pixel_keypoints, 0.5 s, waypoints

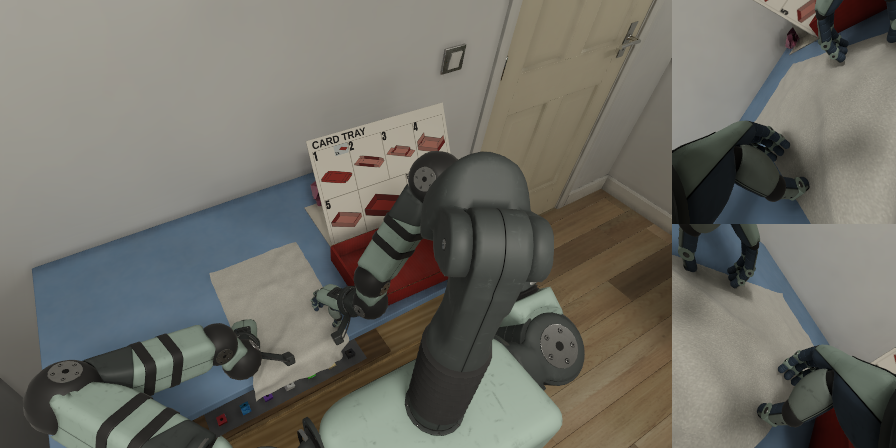R -22 214 1050, -8 64 77, -69 -59 42, 46, tips 13 10 105, 18 68 105, 3 69 105, -10 69 102. L -185 272 992, -4 62 79, 24 77 -59, 43, tips 12 -13 105, 18 -69 105, 3 -69 105, -11 -69 102. Base. Camera 911, 0 -71 -71

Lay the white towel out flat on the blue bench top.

R500611482506666482485634486t501495500i500499500m500500500r500499500 L416665479424725477420676485t501511500i500501500m500501500r500501500 B500500500
